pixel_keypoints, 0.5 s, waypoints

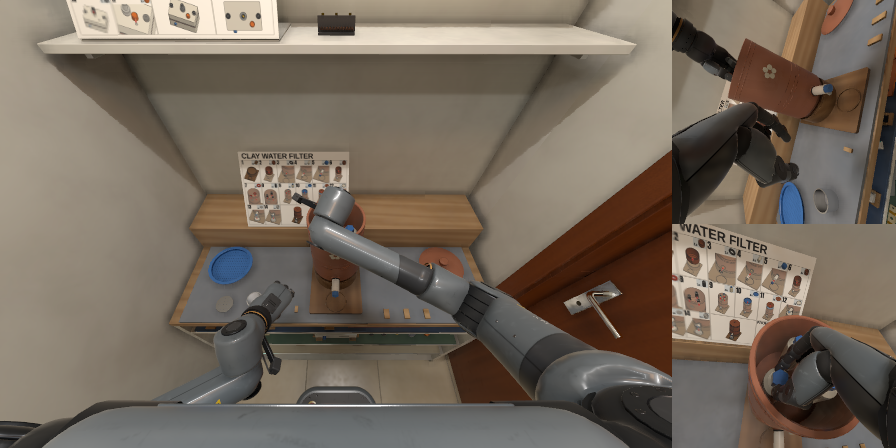R -39 11 699, -33 63 71, 39 -60 70, 10, tips 15 25 124, 25 59 127, 6 44 65, -13 41 58. L -165 218 630, -30 31 90, -58 69 -43, 20, tips 17 -21 124, 26 -72 125, 6 -44 74, -13 -40 66. Base. Head 0 50. Camera 876, 0 -64 -77

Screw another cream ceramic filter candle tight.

R500468493485509505489503494t503516496i498479492m500501499r500500500 L444614500435625497447603503t500501500i500499500m500500500r500499499 E501500
